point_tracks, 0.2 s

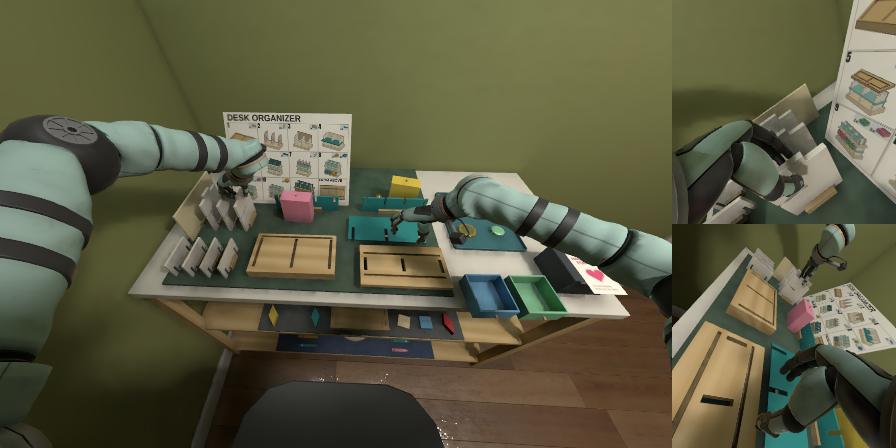R 189 31 596, 0 66 76, -85 -40 35, 54, tips 12 6 104, 17 73 105, 3 73 105. L -295 -91 682, 2 44 90, 100 4 -4, 22, tips 13 -22 104, 18 -57 105, 3 -57 105. Base. Camera 1382, 0 -66 -75
0: (418.6, 201.7, 0.505)
1: (419.6, 240.5, 0.583)
2: (392.8, 228.8, 0.609)
3: (0.012, 0.006, 0.104)
4: (0.017, 0.073, 0.105)
5: (0.003, 0.073, 0.105)
10: (219.2, 166.9, 0.575)
11: (245.1, 193.4, 0.681)
12: (231.5, 193.0, 0.683)
13: (0.013, -0.022, 0.104)
14: (0.018, -0.057, 0.105)
15: (0.003, -0.057, 0.105)
base: (0.000, 0.000, 0.000)

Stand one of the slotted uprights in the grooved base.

3: (0.013, 0.006, 0.104)
4: (0.018, 0.072, 0.105)
5: (0.003, 0.072, 0.105)
10: (220.1, 169.5, 0.580)
11: (245.7, 195.1, 0.687)
12: (232.2, 194.7, 0.689)
15: (0.003, -0.058, 0.105)
